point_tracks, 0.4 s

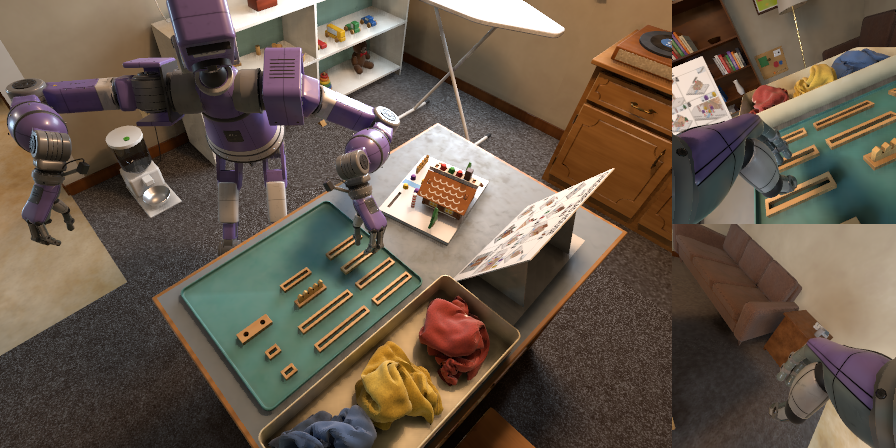R -690 23 1060, 1 65 76, -41 69 -59, 34, tips 15 22 125, 24 71 126, 6 71 125, -10 40 66. L 75 59 1153, -14 79 60, -68 -52 52, 25, tips 15 -27 125, 24 -67 125, 7 -66 125, -10 -40 66. Base. Camera 1816, -1 -65 -76
0: (34.5, 199.0, 0.969)
1: (69.0, 224.9, 1.076)
2: (52.0, 239.9, 1.044)
3: (0.015, 0.022, 0.125)
4: (0.024, 0.071, 0.126)
5: (0.006, 0.071, 0.125)
6: (-0.010, 0.040, 0.066)
10: (371.0, 209.2, 1.081)
11: (356.7, 240.1, 1.165)
12: (368.3, 249.0, 1.142)
13: (0.015, -0.027, 0.125)
14: (0.024, -0.067, 0.125)
15: (0.007, -0.066, 0.125)
16: (-0.010, -0.040, 0.066)
base: (0.000, 0.000, 0.000)

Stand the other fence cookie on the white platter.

0: (34.6, 199.1, 0.969)
1: (69.1, 224.9, 1.076)
2: (52.0, 239.9, 1.044)
10: (343.7, 225.6, 1.040)
11: (330.6, 256.6, 1.123)
12: (342.1, 266.3, 1.100)
base: (0.000, 0.000, 0.001)
